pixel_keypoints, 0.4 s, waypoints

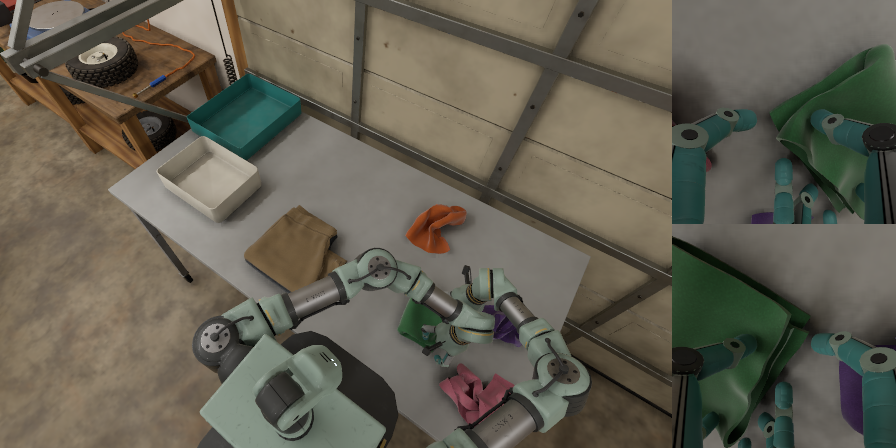R 356 268 1162, -17 49 85, 82 55 -15, 56, tips 0 -36 146, 32 18 147, -30 17 147. L 296 351 1104, -15 46 88, -82 -55 15, 56, tips 0 36 147, 31 -18 147, -31 -18 147. Base. Camera 1959, 0 -56 -83

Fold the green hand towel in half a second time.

R631610503601617504626641502t500500500i500500500m497501500 L616664505586665505612690503t500500500i500500500m498501500 B500500500
